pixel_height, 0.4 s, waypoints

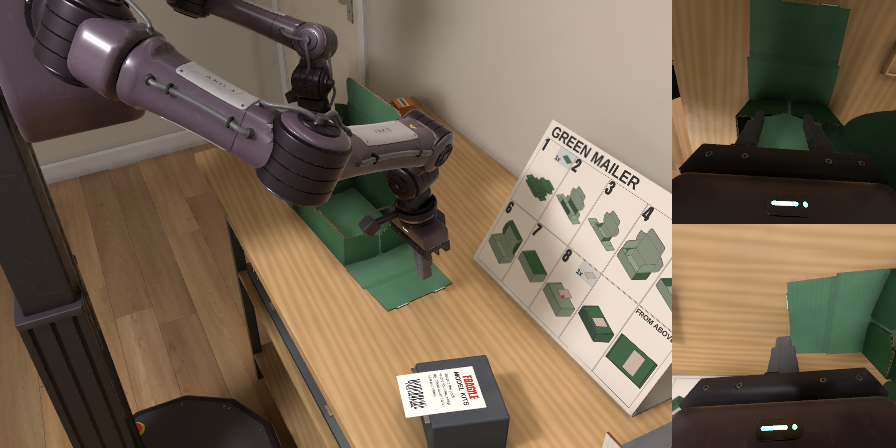R 106 787 920, 11 99 3, -48 3 88, 0. L -87 782 1265, -2 100 -1, 88 2 48, 55. Base. Camera 860, -4 59 81, 100 6 0

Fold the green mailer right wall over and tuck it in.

R430277061498500502501 L317173069501500499499 B500500500
